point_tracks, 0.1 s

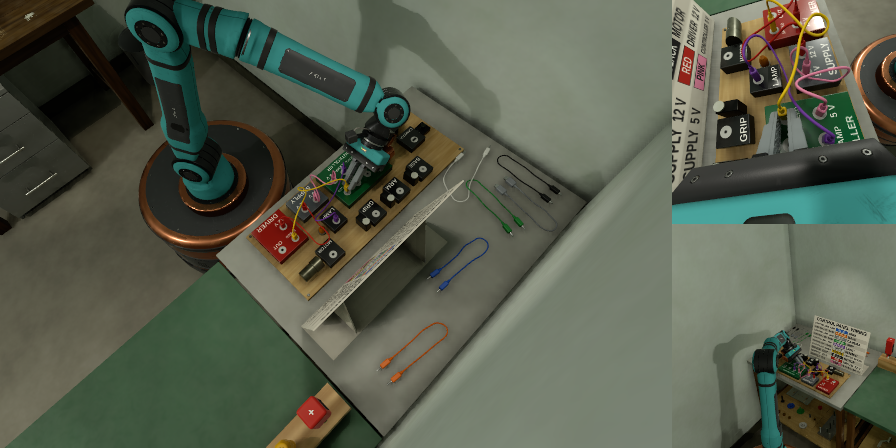R 36 -109 1119, -43 78 45, -72 -60 34, 11. Camera 1019, -7 -43 -90
0: (369.6, 143.6, 1.064)
1: (352.7, 185.7, 1.114)
2: (344.3, 179.1, 1.124)

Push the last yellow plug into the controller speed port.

0: (369.6, 144.0, 1.066)
1: (351.3, 184.8, 1.117)
2: (345.9, 180.6, 1.124)
